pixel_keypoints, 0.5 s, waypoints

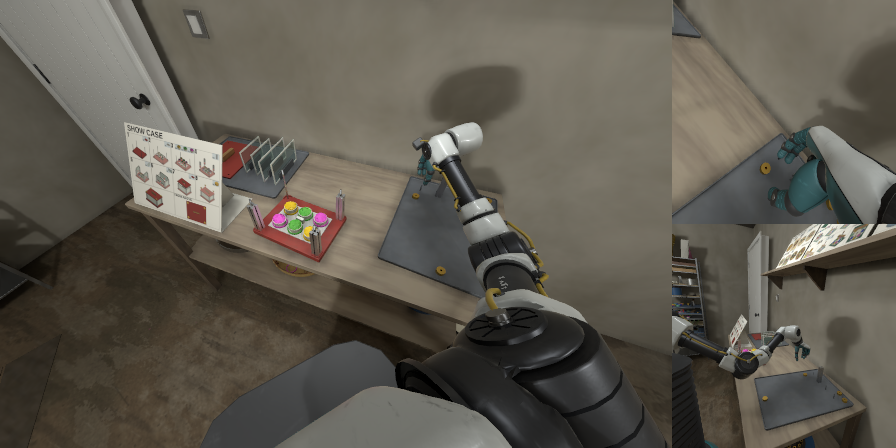R 309 -168 787, -2 65 76, 5 -76 65, 42, tips 15 18 125, 24 75 126, 7 75 126, -10 40 66, -21 39 60. Base. Camera 637, 1 -65 -76

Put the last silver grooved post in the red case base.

R598381500589438496585419505t500500500i500500500m500500500r500500500l500500500 B578520471
